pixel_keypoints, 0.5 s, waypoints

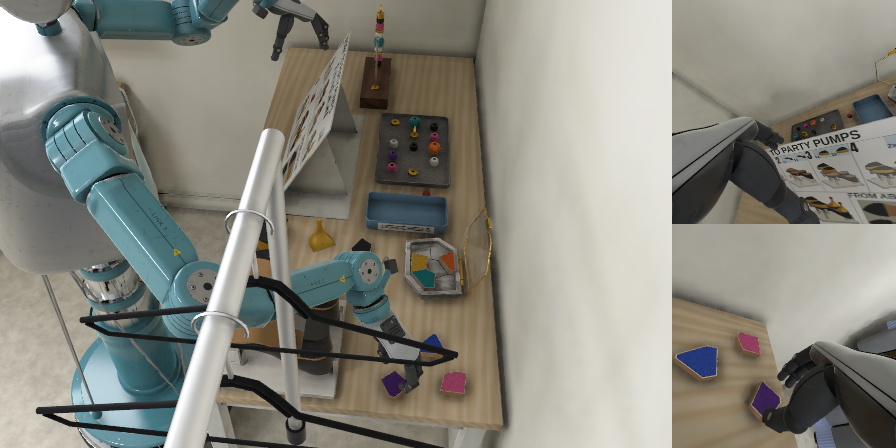R 111 266 1144, 0 69 72, 62 56 -54, 43, tips 15 18 124, 21 76 126, 4 76 126. L -79 -384 1374, 0 70 72, -91 30 -30, 96, tips 15 12 123, 21 -106 124, 4 -106 125. Base. Camera 1064, 0 -70 -72

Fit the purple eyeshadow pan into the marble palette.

R563666505547703505570739505i500500500m500500500 L461162500 B500500500
